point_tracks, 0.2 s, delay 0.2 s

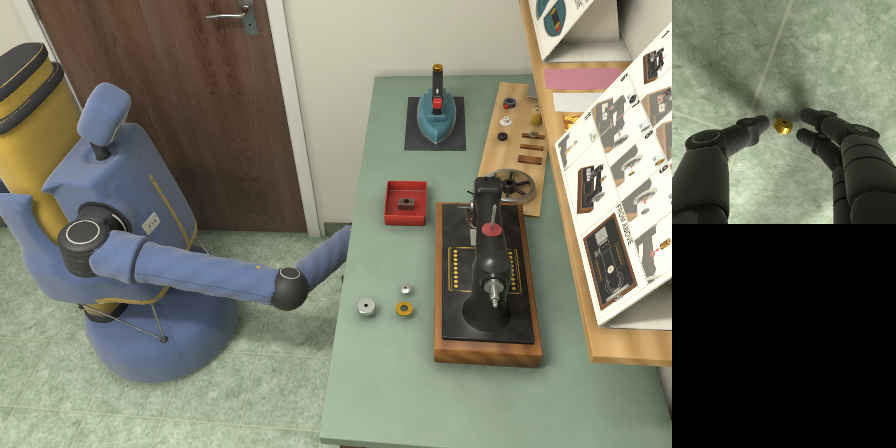R 76 294 2212, 4 73 68, 23 65 -72, 36, tips 0 -30 176, 15 29 178, -15 28 178. Base. Camera 1801, -9 -71 -70
0: (354.4, 279.8, 2.130)
1: (353.2, 295.4, 2.232)
2: (357.0, 306.6, 2.192)
3: (0.000, -0.030, 0.176)
4: (0.015, 0.029, 0.178)
5: (-0.015, 0.028, 0.178)
base: (0.000, 0.000, 0.000)

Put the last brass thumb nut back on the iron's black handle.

0: (354.4, 282.0, 2.138)
1: (353.3, 297.5, 2.240)
2: (357.1, 308.7, 2.200)
4: (0.015, 0.028, 0.178)
5: (-0.015, 0.029, 0.178)
